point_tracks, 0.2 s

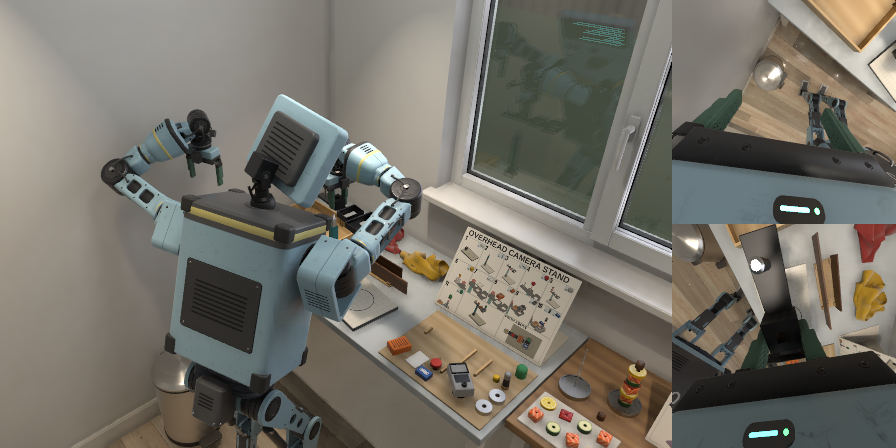R 7 -72 1953, 1 84 55, 81 -33 48, 40. L -455 -162 2001, -1 83 56, 88 27 -39, 110. Base. Camera 1370, 0 -83 -55
0: (336.8, 170.9, 1.888)
1: (330.0, 204.7, 1.939)
2: (344.2, 199.3, 1.968)
10: (201.1, 145.7, 1.934)
11: (220.2, 181.1, 1.976)
12: (190.8, 172.4, 2.026)
base: (0.000, 0.000, 0.000)

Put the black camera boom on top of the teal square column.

0: (333.6, 173.1, 1.902)
1: (328.3, 206.2, 1.956)
2: (340.1, 201.6, 1.980)
10: (201.0, 145.6, 1.933)
11: (220.2, 181.1, 1.975)
12: (190.8, 172.3, 2.025)
